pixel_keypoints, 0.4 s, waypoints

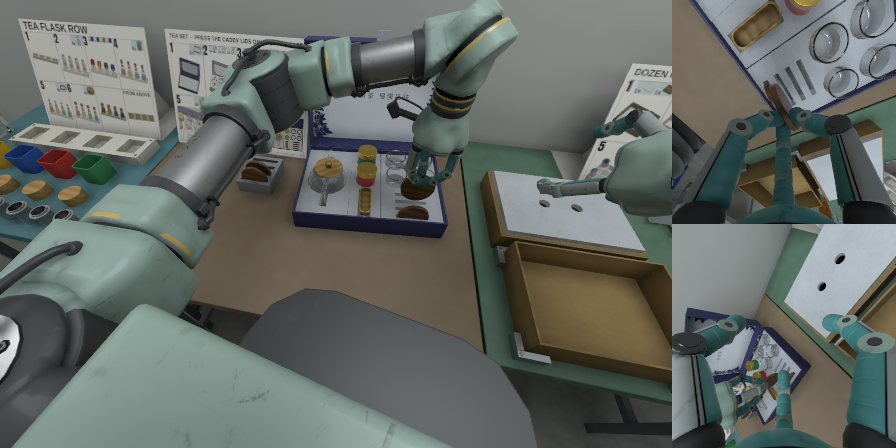R 376 -78 393, 16 -22 96, -16 96 25, 95, tips 0 -56 147, 49 28 147, -48 28 147. L 173 -92 527, 0 57 82, 12 -82 57, 4, tips 0 15 147, 6 -5 146, -7 -5 146. Base. Head 22 52. Camera 514, 0 -61 -79

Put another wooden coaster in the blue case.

R833426501765357499733478502t500500501i500500500m500500500 L600380560583444546582454553t500493497i494505496m506505496 B500500500 E501500
